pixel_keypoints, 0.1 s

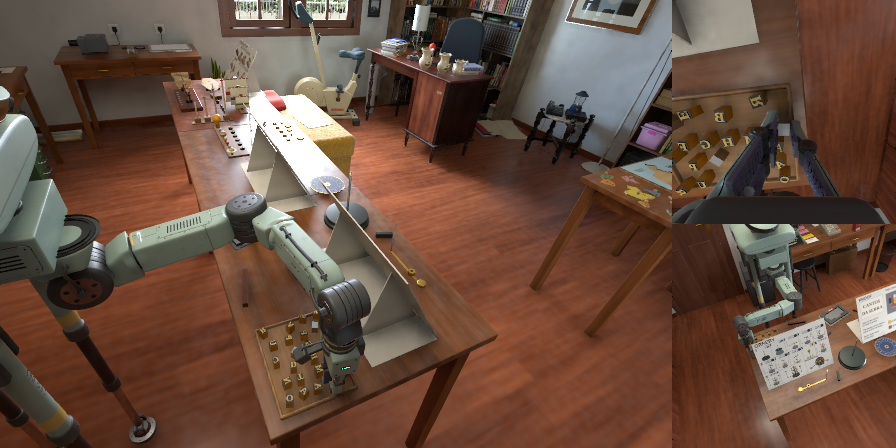R -2 327 729, -6 79 61, 29 59 -75, 15. Base. Camera 746, 6 -80 -60

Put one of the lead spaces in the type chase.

R502666481496709480500728486 B500500500
